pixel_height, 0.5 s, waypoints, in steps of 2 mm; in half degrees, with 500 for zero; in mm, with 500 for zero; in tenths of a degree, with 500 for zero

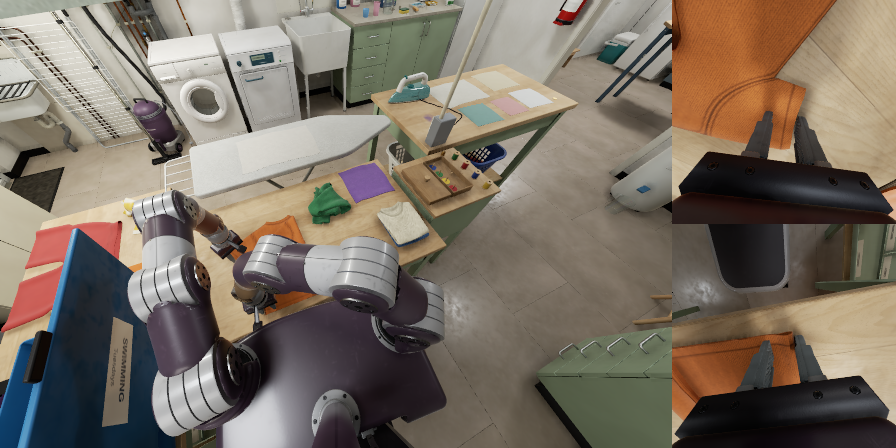R -243 829 195, 0 100 1, -91 0 -41, 32. L -402 829 397, 0 100 0, -60 1 -80, 32. Base. Camera 1643, 0 83 55, 100 0 0

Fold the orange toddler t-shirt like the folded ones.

R269305406500500500481 L237253406500500500481 B500500500
